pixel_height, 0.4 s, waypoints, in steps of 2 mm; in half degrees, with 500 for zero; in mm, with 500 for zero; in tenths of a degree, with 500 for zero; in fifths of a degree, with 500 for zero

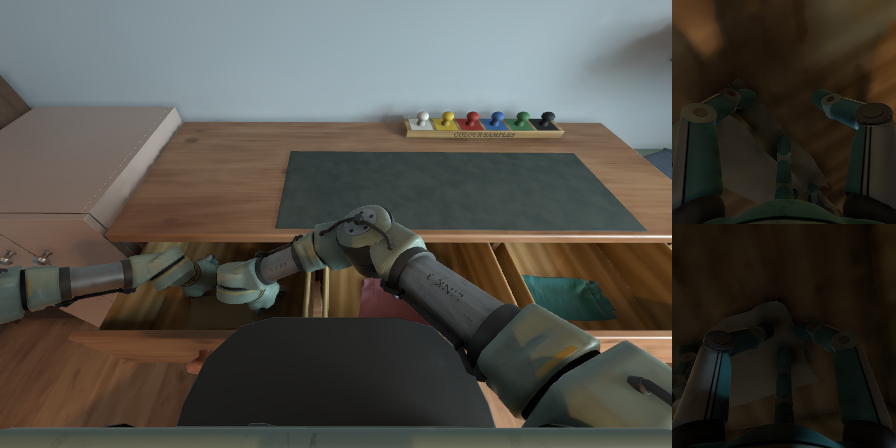R -183 694 311, 3 95 31, 65 22 -73, 26, tips 0 -21 147, 18 10 146, -19 11 147. L -350 693 350, -2 94 34, -6 -34 94, 69, tips 0 42 146, 37 -21 146, -37 -22 146. Base. Head 0 50. Camera 1350, 0 77 63, 100 0 0

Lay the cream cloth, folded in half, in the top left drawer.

R267298328495500499503t500500500i500500500m497502502 L214282328500506500502t500500500i502499500m500500500 B500500500
